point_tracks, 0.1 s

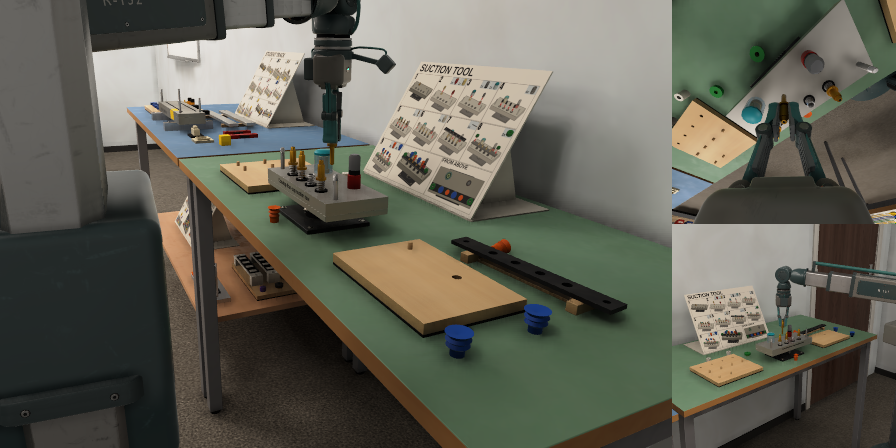R -7 -159 963, -1 95 32, -25 31 -92, 11. Base. Camera 1109, 2 -95 -32
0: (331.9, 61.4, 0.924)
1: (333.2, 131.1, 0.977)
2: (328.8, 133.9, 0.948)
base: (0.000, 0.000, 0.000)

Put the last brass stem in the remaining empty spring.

0: (314.1, 58.6, 0.891)
1: (316.0, 131.1, 0.942)
2: (311.4, 133.6, 0.916)
